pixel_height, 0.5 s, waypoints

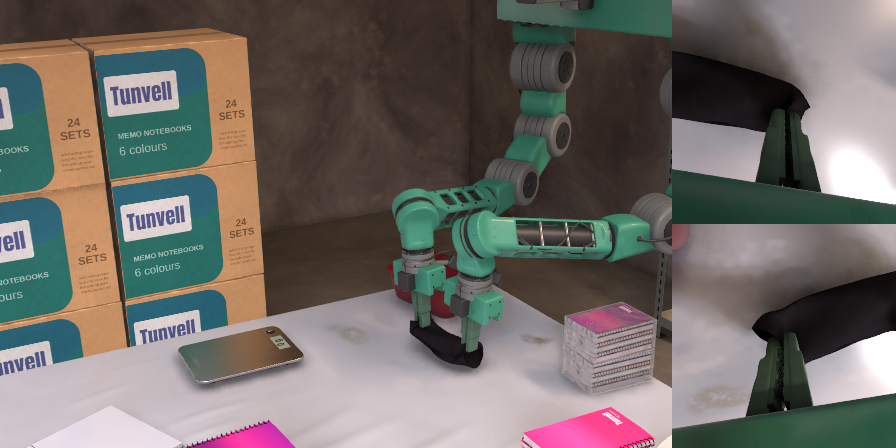R 149 757 1580, 5 100 -7, 57 -9 -81, 4. L 226 758 1472, -5 100 8, 57 9 -82, 3. Base. Camera 790, -1 32 95, 100 4 0

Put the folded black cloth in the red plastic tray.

R420280107503500501502 L465300107497500498501 B500500500
